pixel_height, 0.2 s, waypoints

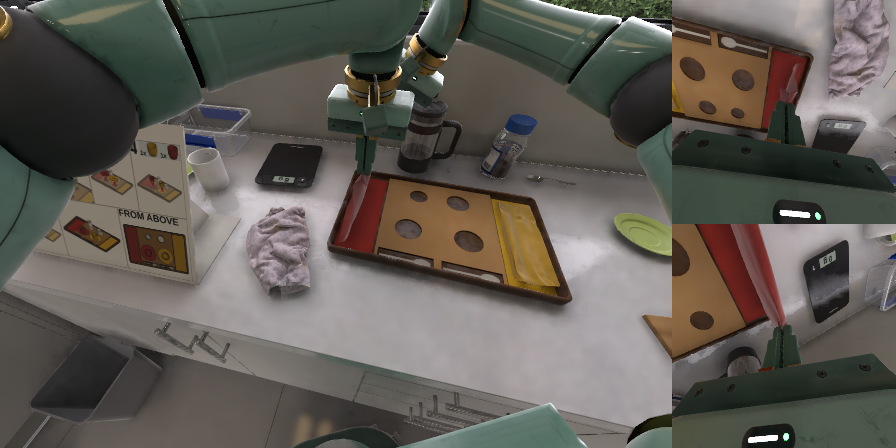R 104 244 533, -38 90 20, -87 -42 25, 2. L 50 247 355, 3 100 9, -96 0 28, 2. Base. Head -12 48. Camera 455, 0 74 67, 100 0 0

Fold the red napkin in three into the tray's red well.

R383118210500500500499 L365166207500500500499 E501500
